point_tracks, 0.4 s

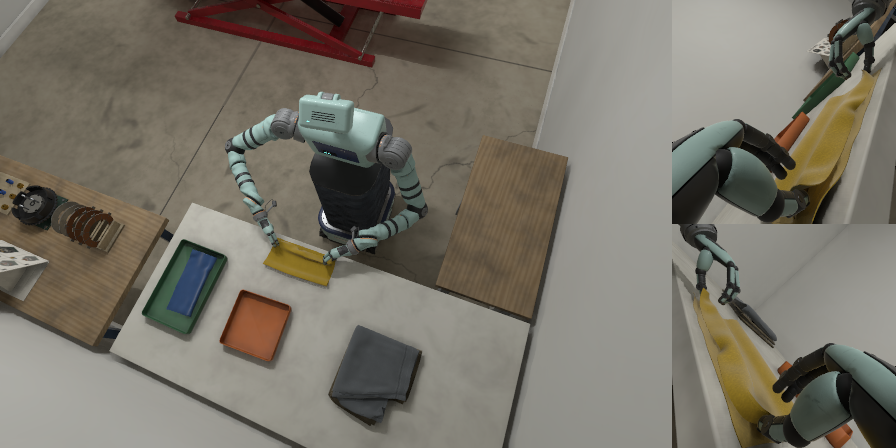R -262 78 1665, 32 77 55, 27 48 -83, 25, tips 13 21 104, 18 58 105, 3 58 106. L -30 154 1610, -43 53 73, 80 -14 58, 22, tips 13 -22 104, 18 -57 105, 4 -57 105. Base. Camera 1580, -10 -36 -93
0: (263.4, 219.6, 1.599)
1: (274.4, 238.2, 1.684)
2: (275.8, 243.5, 1.646)
3: (0.013, 0.021, 0.104)
4: (0.018, 0.058, 0.105)
5: (0.003, 0.058, 0.106)
10: (340.6, 245.5, 1.522)
11: (332.0, 258.5, 1.622)
12: (323.9, 260.4, 1.597)
13: (0.013, -0.022, 0.104)
14: (0.018, -0.057, 0.105)
15: (0.004, -0.057, 0.105)
base: (0.000, 0.000, 0.000)

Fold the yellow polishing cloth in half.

0: (263.2, 219.0, 1.600)
1: (274.2, 237.5, 1.685)
2: (275.6, 242.9, 1.647)
3: (0.013, 0.020, 0.104)
10: (341.3, 244.9, 1.524)
11: (332.7, 257.9, 1.623)
12: (324.6, 259.8, 1.599)
